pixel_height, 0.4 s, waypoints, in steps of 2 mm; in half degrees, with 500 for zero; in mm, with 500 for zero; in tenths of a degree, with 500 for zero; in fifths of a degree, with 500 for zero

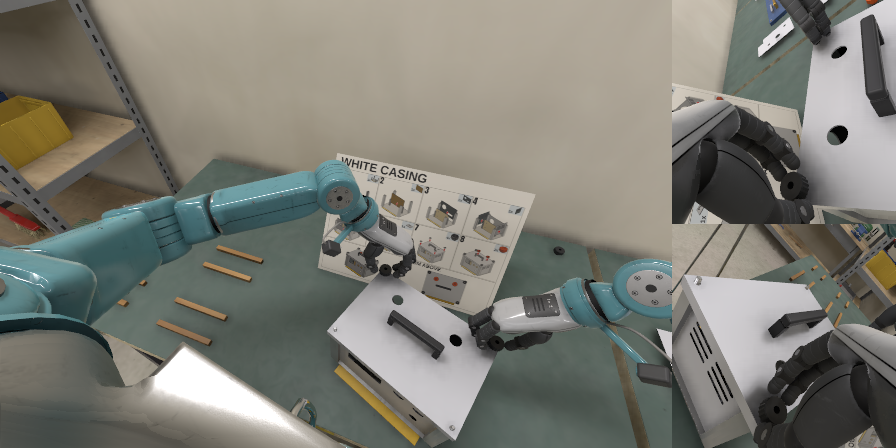R 271 505 193, 0 100 0, -97 0 24, 28, tips 15 26 124, 24 68 126, 6 69 125. L 100 505 340, -1 100 0, -100 -1 6, 28, tips 15 -25 124, 24 -68 126, 7 -68 125. Base. Head 28 48. Camera 1515, 0 74 67, 100 0 0

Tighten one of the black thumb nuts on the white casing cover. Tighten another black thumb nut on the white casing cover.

R496341505499398500496t500502500i500495500m500497500 L385267505500398499496t500498500i500505500m500503500 B500500500
